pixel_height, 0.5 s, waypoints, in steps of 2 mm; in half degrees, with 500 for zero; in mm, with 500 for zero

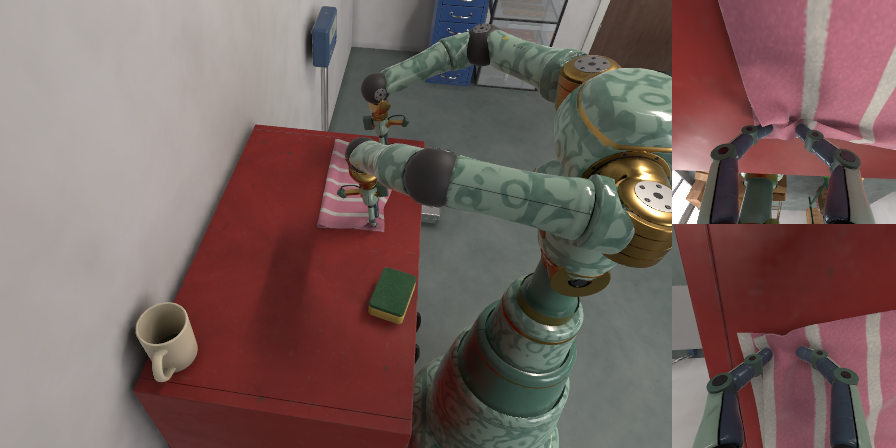R 130 748 963, 20 98 -3, -15 0 -99, 18, tips 0 -14 96, 0 14 96. L 92 748 726, 21 98 -3, 15 0 99, 17, tips 0 14 96, 0 -14 96. Camera 1660, 1 73 69, 100 -1 0

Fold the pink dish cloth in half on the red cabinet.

R384148456500500500513t500492500i500504501 L374220456500500500504t500502499i500503498
